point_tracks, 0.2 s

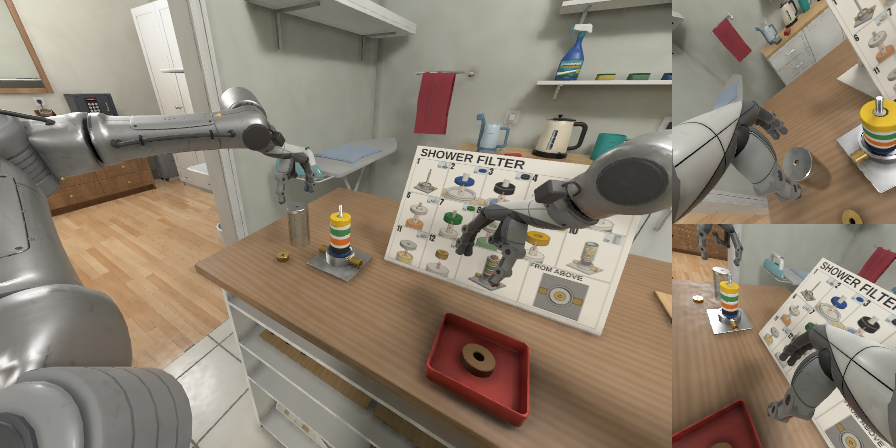R 252 67 461, -26 86 44, -8 -47 88, 68, tips 12 9 134, 26 92 136, 7 93 136, -11 43 71. L -103 -82 681, 2 87 49, -58 41 -70, 79, tips 11 -3 134, 26 -98 136, 6 -99 136, -11 -44 71. Head 35 28. Camera 1281, 0 -88 -47
0: (515.6, 199.9, 0.408)
1: (492.6, 277.1, 0.423)
2: (464.6, 247.1, 0.499)
3: (0.012, 0.009, 0.134)
4: (0.026, 0.092, 0.136)
5: (0.007, 0.093, 0.136)
6: (-0.011, 0.043, 0.071)
10: (290.8, 144.9, 0.622)
11: (282.0, 198.2, 0.646)
12: (308.1, 185.8, 0.716)
13: (0.011, -0.003, 0.134)
14: (0.026, -0.098, 0.136)
15: (0.006, -0.099, 0.136)
16: (-0.011, -0.044, 0.071)
head: (0.619, 0.487)

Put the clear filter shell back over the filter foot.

0: (515.7, 199.9, 0.408)
1: (492.7, 277.2, 0.422)
2: (464.7, 247.2, 0.499)
3: (0.011, 0.009, 0.134)
4: (0.026, 0.093, 0.136)
5: (0.007, 0.092, 0.136)
6: (-0.011, 0.044, 0.071)
10: (291.8, 156.4, 0.635)
11: (283.0, 208.1, 0.659)
12: (308.6, 194.9, 0.729)
head: (0.616, 0.487)
